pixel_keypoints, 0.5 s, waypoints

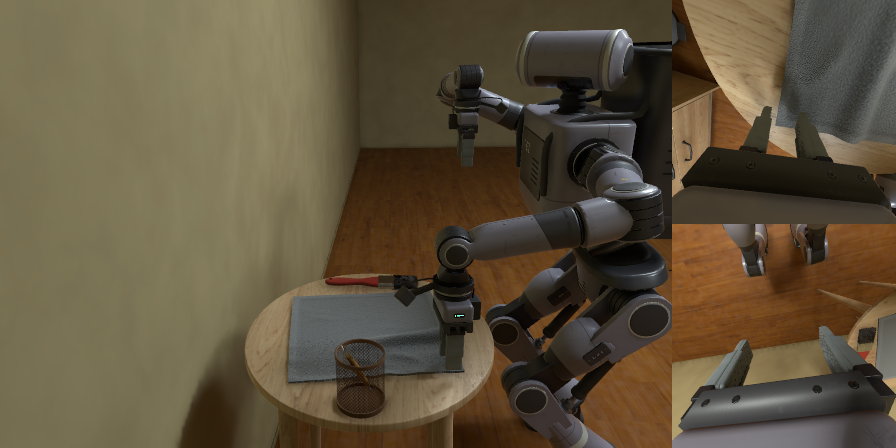R 345 -179 1440, 3 94 35, -11 35 -93, 94. L 205 236 960, 4 94 33, -3 -33 94, 35. Camera 1312, -3 -94 -35

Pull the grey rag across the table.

R629332500 L612619506606694506613721506
